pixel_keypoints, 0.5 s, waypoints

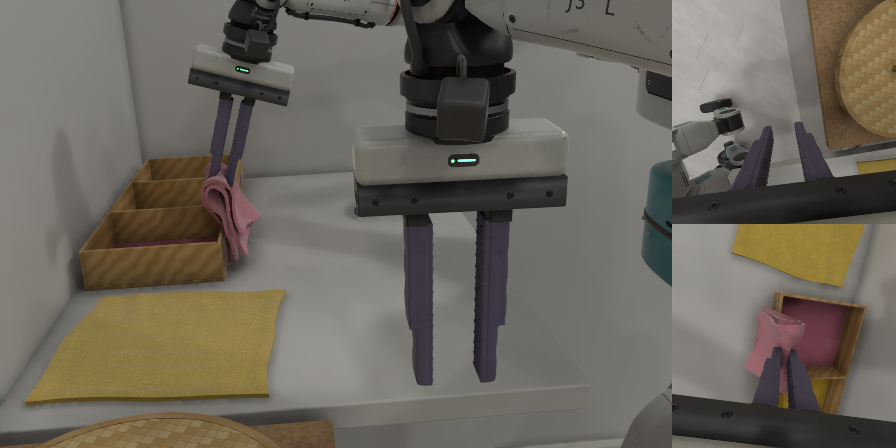R -156 -65 961, -24 92 32, -97 -21 -14, 10. L 83 96 495, 5 94 34, -100 5 -1, 32. Base. Camera 373, -5 -94 -34

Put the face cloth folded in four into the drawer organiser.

R348381514330502511311493511 L618460500 B500500500
